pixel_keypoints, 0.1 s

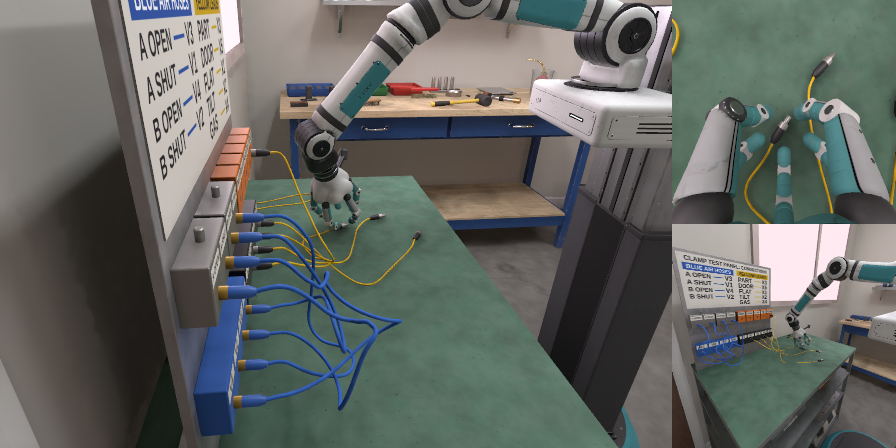R 13 -26 1116, 24 62 75, 25 71 -66, 50, tips 0 -33 147, 31 -10 146, 20 27 146, -19 27 146, -32 -11 146. Base. Camera 520, 1 -90 -45

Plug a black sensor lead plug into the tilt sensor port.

R495444508503478505508503510t500500500i500500500m500500500r500500500l500500500 B500500500
